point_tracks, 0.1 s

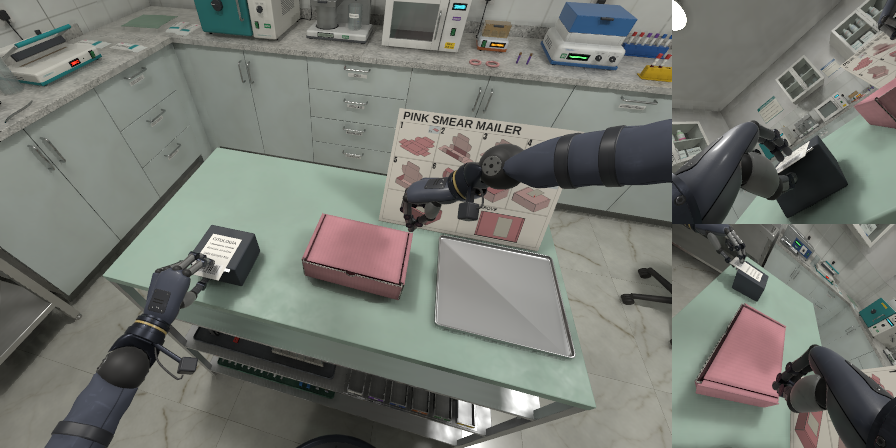R 172 2 663, -1 65 76, -85 -40 34, 0, tips 15 48 122, 24 49 125, 5 48 123, -10 43 56, -22 42 51. L -286 105 662, 20 -22 96, -14 96 25, 23, tips 15 -28 125, 24 -67 125, 6 -66 125, -10 -40 66, -22 -39 60. Base. Head 0 49. Camera 1515, 0 -66 -75
0: (426.4, 182.9, 0.572)
1: (417.8, 225.9, 0.659)
2: (409.3, 222.2, 0.666)
3: (0.015, 0.048, 0.122)
4: (0.024, 0.049, 0.125)
5: (0.005, 0.048, 0.123)
6: (-0.010, 0.043, 0.056)
7: (-0.022, 0.042, 0.051)
10: (164.0, 295.1, 0.547)
11: (204.2, 279.8, 0.667)
12: (205.0, 261.6, 0.657)
13: (0.015, -0.028, 0.125)
14: (0.024, -0.067, 0.125)
15: (0.006, -0.066, 0.125)
16: (-0.010, -0.040, 0.066)
17: (-0.022, -0.039, 0.060)
base: (0.000, 0.000, 0.000)
head: (0.002, 0.854)

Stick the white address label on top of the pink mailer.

0: (426.4, 182.9, 0.572)
1: (417.8, 225.9, 0.660)
2: (409.3, 222.2, 0.666)
3: (0.021, 0.079, 0.101)
4: (0.018, 0.031, 0.115)
5: (0.005, 0.033, 0.113)
7: (-0.021, 0.041, 0.051)
10: (164.0, 295.1, 0.548)
11: (204.3, 278.1, 0.667)
12: (204.9, 263.4, 0.658)
13: (0.015, -0.034, 0.125)
14: (0.024, -0.064, 0.125)
15: (0.006, -0.062, 0.125)
17: (-0.021, -0.039, 0.060)
head: (0.003, 0.852)
